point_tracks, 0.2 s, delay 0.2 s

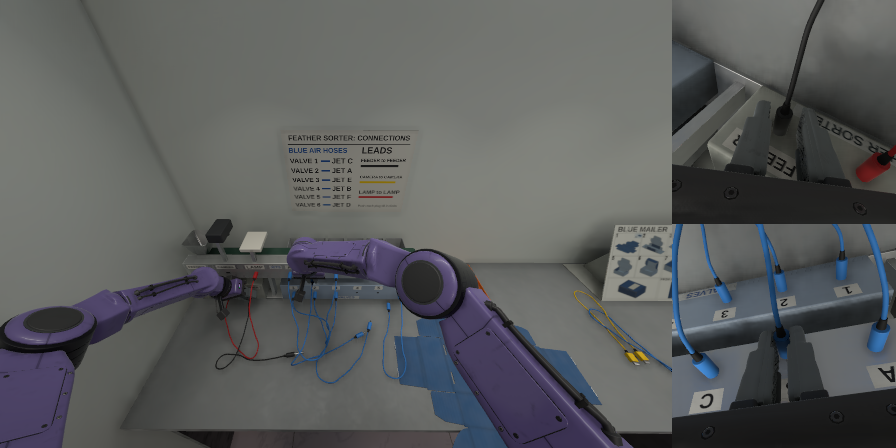R -79 184 756, 1 50 87, -100 -1 1, 13. L -324 267 840, 36 45 82, -92 31 24, 25. Base. Head 0 38. Camera 787, 0 -79 -62
0: (307.6, 265.7, 0.652)
1: (316.4, 277.5, 0.756)
2: (306.7, 277.4, 0.756)
10: (223.9, 287.6, 0.741)
11: (243.5, 295.7, 0.845)
12: (253.5, 292.9, 0.834)
base: (0.000, 0.000, 0.000)
head: (0.000, 0.665)

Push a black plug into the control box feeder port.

0: (307.7, 265.7, 0.651)
1: (314.7, 277.4, 0.755)
2: (308.7, 277.4, 0.756)
10: (223.2, 287.3, 0.739)
11: (243.0, 295.5, 0.842)
12: (252.8, 292.8, 0.832)
base: (0.000, 0.000, 0.001)
head: (-0.001, 0.664)
